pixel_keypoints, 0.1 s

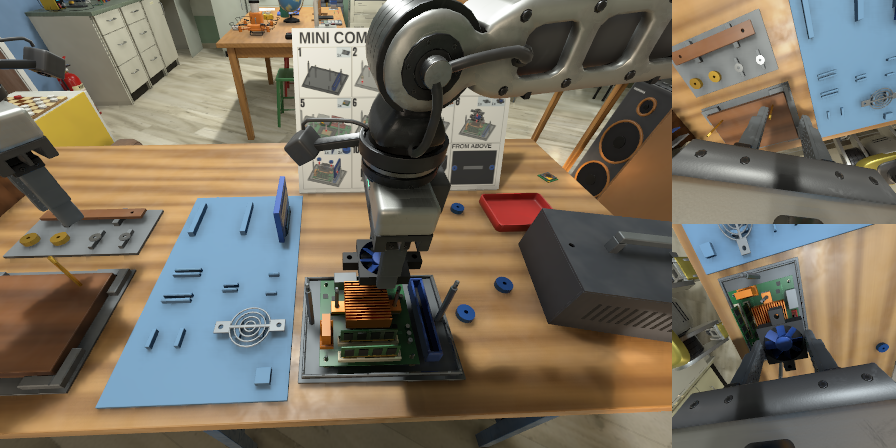R 54 37 332, 1 71 71, -2 -71 71, 55. L -334 -21 339, 0 72 70, 87 34 -35, 44. Base. Head -6 45. Camera 371, 0 -71 -70

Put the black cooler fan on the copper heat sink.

R543442467536606485529536467 L137320499
